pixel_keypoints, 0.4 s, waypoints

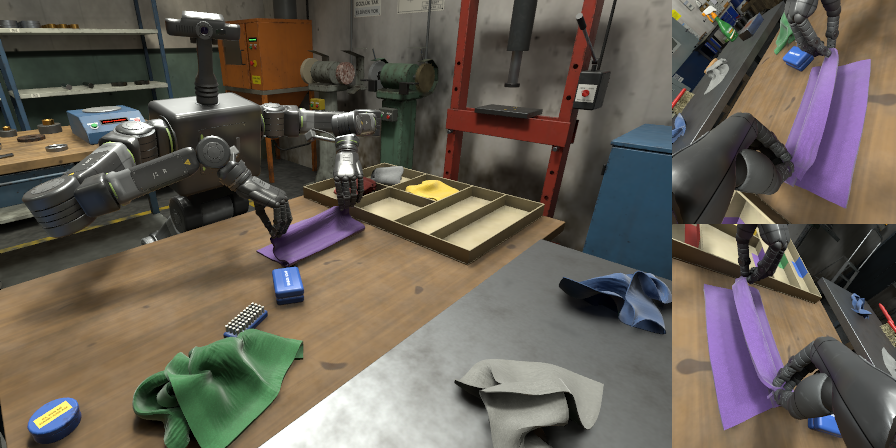R -145 12 926, 7 91 42, 100 -8 1, 0, tips 13 42 124, 21 55 126, 3 57 127, -13 48 121, -27 49 109. L 16 -55 1066, 2 93 37, 2 -37 93, 0, tips 16 -45 122, 16 -60 127, 3 -53 125, -12 -49 122, -28 -51 109. Base. Camera 1272, -2 -91 -42

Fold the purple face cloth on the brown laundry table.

R427446526430517525438516525t504512496i499489496m501493497r500500500l500500500 L500415522500478521500481521t503476488i503522492m501507497r500500500l500500500 B500500500
